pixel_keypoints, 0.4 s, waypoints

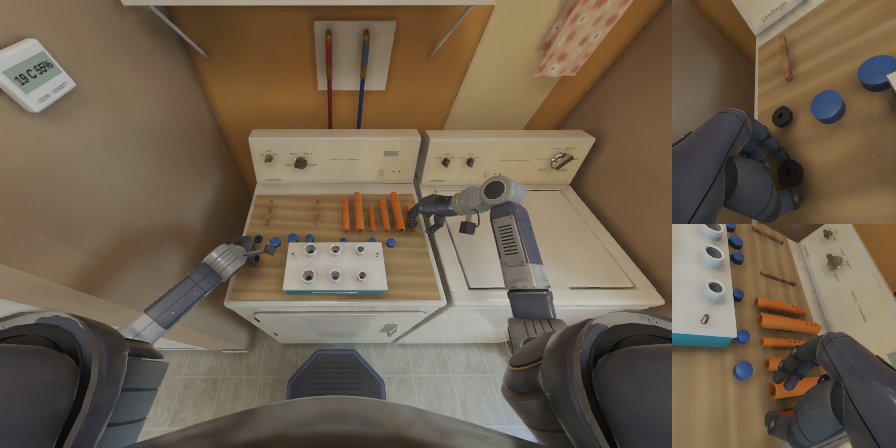R 265 9 691, 1 58 82, -82 -47 34, 28, tips 14 25 124, 23 68 125, 7 69 126, -10 40 66, -22 39 59. L -277 115 758, 0 57 82, 26 79 -55, 15, tips 15 -26 125, 15 -69 126, 7 -44 74, -10 -40 66, -22 -39 60. Base. Head 0 55. Camera 1627, 0 -57 -82

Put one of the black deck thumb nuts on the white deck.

R598465500591507503579498498t500500500m500500500r500500500l500500499 L407521494418552499419544489t501488497i502512497m500500497r500500497l501500497 B499500500 E499500
